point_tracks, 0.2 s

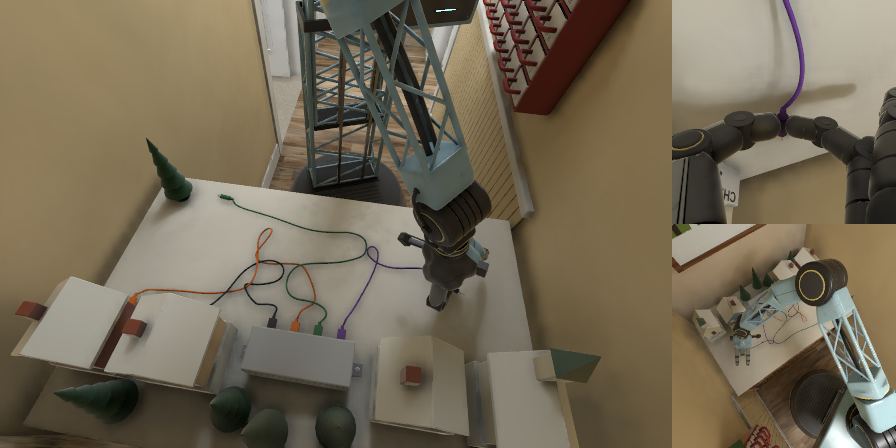R 247 133 677, 28 55 78, 56 -76 33, 4, tips 0 -16 158, 30 106 172, 0 11 160, -30 100 174. Base. Camera 676, 2 -54 -84
0: (449.4, 258.9, 0.583)
1: (446.7, 289.2, 0.673)
2: (451.6, 280.2, 0.681)
3: (0.000, -0.016, 0.158)
4: (0.030, 0.106, 0.172)
5: (0.000, 0.011, 0.160)
6: (-0.030, 0.100, 0.174)
base: (0.000, 0.000, 0.000)

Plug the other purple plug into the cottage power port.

0: (434.5, 264.4, 0.579)
1: (433.5, 296.6, 0.665)
2: (440.0, 290.4, 0.670)
3: (0.000, -0.003, 0.151)
4: (0.030, 0.109, 0.170)
5: (0.000, -0.007, 0.149)
6: (-0.030, 0.097, 0.175)
